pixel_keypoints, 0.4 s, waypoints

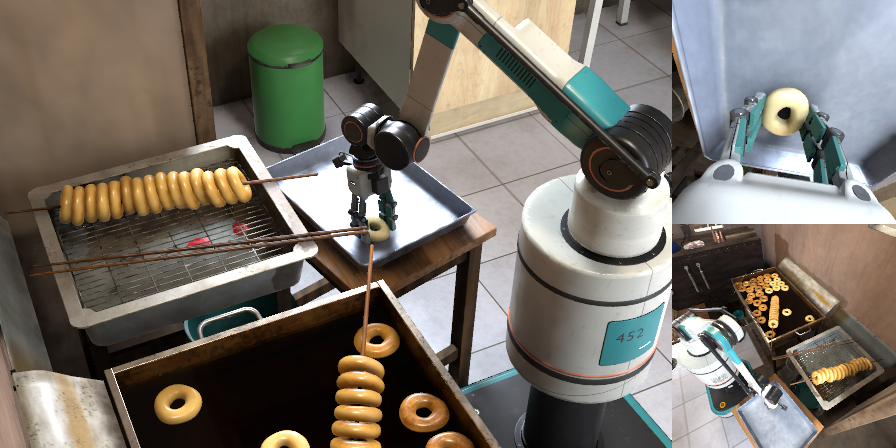R 85 3 2198, 11 83 55, 81 -39 44, 59. Camera 2016, -2 -76 -65

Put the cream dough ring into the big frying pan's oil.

R532429499524508500550489499
